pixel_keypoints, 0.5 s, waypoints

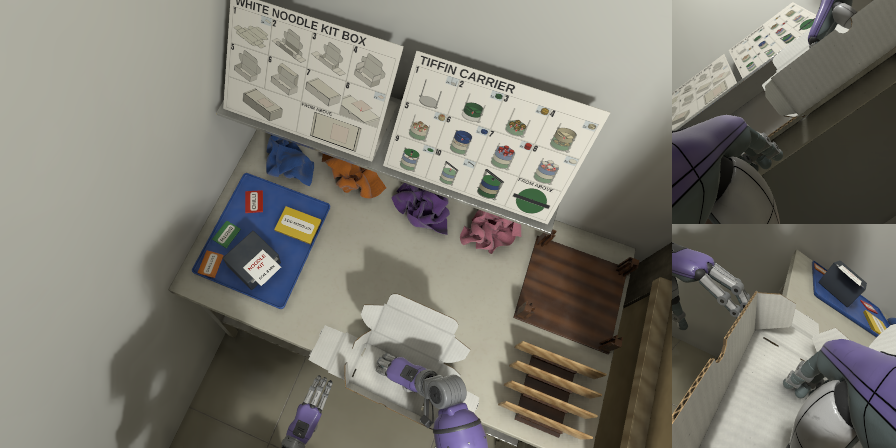R 165 422 1467, 0 37 93, -83 -52 21, 91, tips 11 -5 125, 21 102 126, 4 100 125, -12 104 122. L -40 492 1526, 30 -35 89, -28 86 43, 96, tips 15 13 122, 21 -107 124, 4 -107 124, -13 -108 121. Base. Camera 2332, -1 -39 -92

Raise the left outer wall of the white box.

R564725509578752507541715509t504496500i500501500m500503501r500501500 L475781490484762491495716491t500500500m500500500r500499500 B500500500
